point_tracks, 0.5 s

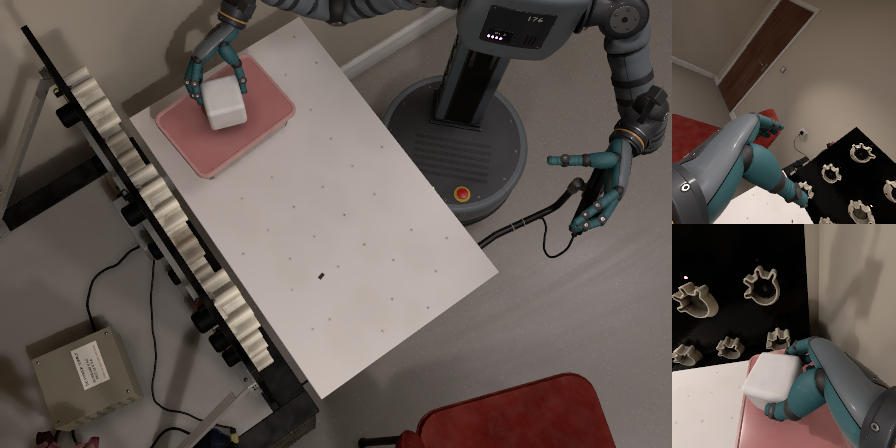R -232 -265 1582, 19 88 45, -96 26 -11, 73, tips 15 4 125, 21 91 126, 4 92 125, -12 91 121, -27 88 110. L 388 -56 1320, -96 28 -1, -27 -90 34, 96, tips 15 12 123, 21 -106 124, 4 -106 125, -13 -107 122, -28 -104 102. Camera 1582, 3 -30 -95
0: (204.6, 33.0, 1.528)
1: (242.5, 86.1, 1.587)
2: (197.7, 97.1, 1.577)
3: (0.015, 0.004, 0.125)
4: (0.021, 0.091, 0.126)
5: (0.004, 0.092, 0.125)
6: (-0.012, 0.091, 0.121)
7: (-0.027, 0.088, 0.110)
10: (633.9, 169.9, 1.321)
11: (553.2, 159.8, 1.340)
12: (578.4, 221.0, 1.300)
13: (0.015, 0.012, 0.123)
14: (0.021, -0.106, 0.124)
15: (0.004, -0.106, 0.125)
16: (-0.013, -0.107, 0.122)
17: (-0.028, -0.104, 0.102)

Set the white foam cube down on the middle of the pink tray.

0: (205.2, 36.8, 1.542)
1: (242.4, 89.4, 1.600)
2: (198.4, 100.2, 1.590)
3: (0.015, 0.003, 0.124)
5: (0.004, 0.092, 0.126)
6: (-0.013, 0.092, 0.121)
7: (-0.027, 0.090, 0.109)
10: (633.9, 169.9, 1.321)
11: (553.1, 159.8, 1.340)
12: (578.4, 221.0, 1.300)
